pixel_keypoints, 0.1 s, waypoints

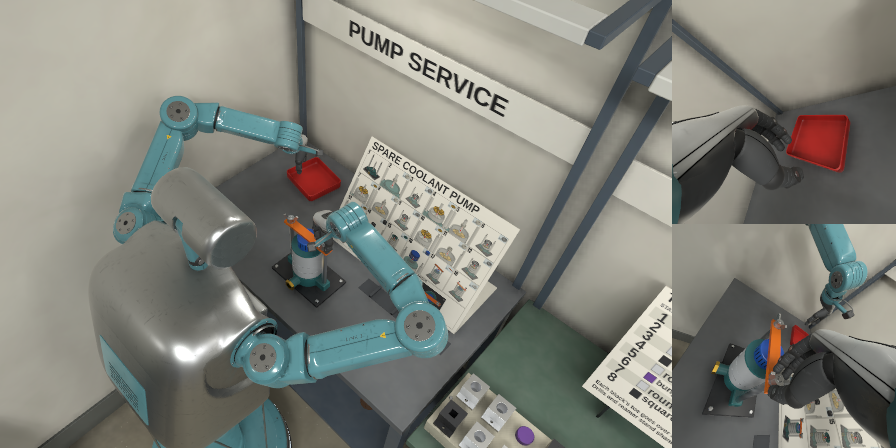R -29 51 1311, -2 65 76, -35 -72 60, 17, tips 15 30 124, 24 61 125, 6 63 126. L -110 -184 1585, -2 65 76, -7 76 -65, 38, tips 15 -20 124, 23 -74 125, 6 -73 125. Base. Camera 1240, 3 -65 -76

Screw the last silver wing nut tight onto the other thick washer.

R488482500489535502485522499t500502500i500497500m501501500 L462364500463420498465398502t500500500i500500500m500500500 B500501499
